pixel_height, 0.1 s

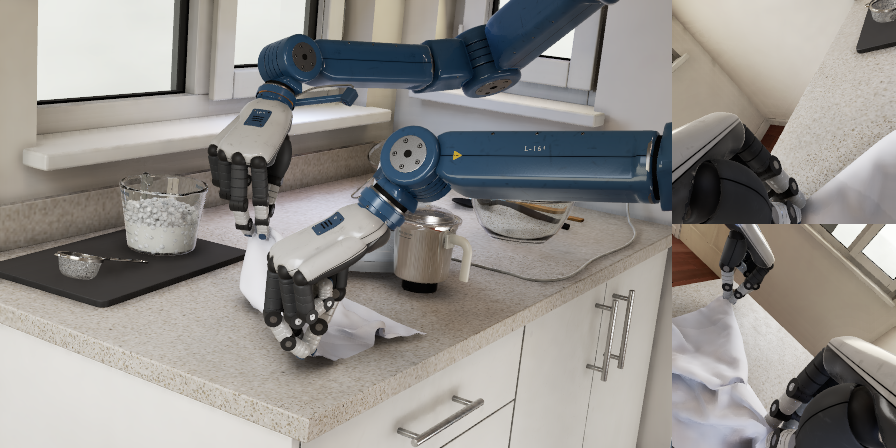R -90 418 1629, 0 100 0, -39 0 -92, 0, tips 21 55 177, 34 71 179, 9 72 179, -14 61 79, -31 59 72. L -4 487 1311, -1 100 5, 96 0 26, 0, tips 21 -59 177, 34 -69 178, 9 -70 178, -14 -61 79, -31 -60 72. Camera 532, 2 24 97, 100 -8 0

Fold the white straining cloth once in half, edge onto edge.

R257223114t501512497i498494498m499494497r500500500l501500500 L302339045t501489496i499504499m500505498r500500500l501500500
